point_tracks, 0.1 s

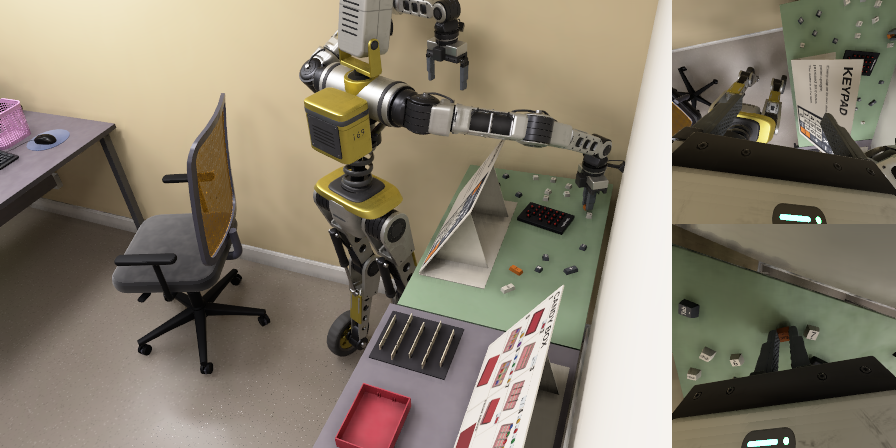R 790 -63 1847, 12 79 60, 7 60 -80, 15. L 330 -426 1750, 12 78 61, 66 39 -64, 110. Base. Camera 1197, -12 -78 -61
0: (592.4, 170.7, 1.775)
1: (584.6, 199.7, 1.861)
2: (589.2, 206.1, 1.833)
10: (445.8, 40.3, 1.677)
11: (463.7, 84.9, 1.709)
12: (429.4, 74.5, 1.792)
base: (0.000, 0.000, 0.000)

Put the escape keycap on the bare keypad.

0: (593.6, 163.3, 1.758)
1: (585.9, 193.1, 1.844)
2: (590.2, 198.9, 1.818)
10: (445.7, 40.3, 1.677)
11: (463.6, 84.9, 1.708)
12: (429.4, 74.5, 1.791)
